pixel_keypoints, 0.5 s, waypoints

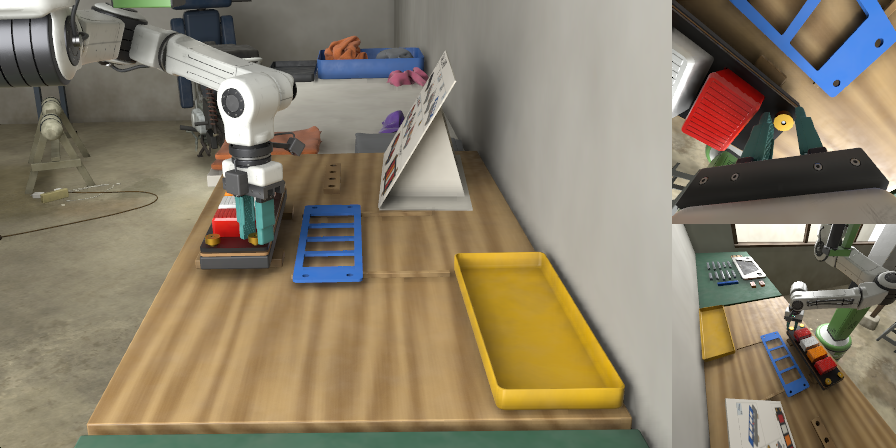R -132 15 1297, 3 94 34, 76 20 -61, 32. Base. Camera 533, -3 -94 -35

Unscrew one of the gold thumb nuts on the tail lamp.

R416408500422508495418515505 B500500500
